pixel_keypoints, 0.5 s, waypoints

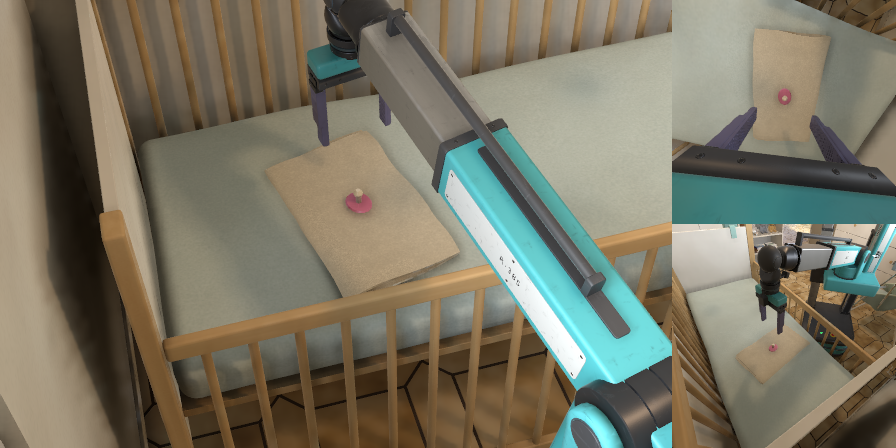R 31 -161 1695, 5 67 74, -92 33 -23, 100. Camera 1350, -5 -67 -74

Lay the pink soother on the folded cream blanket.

done
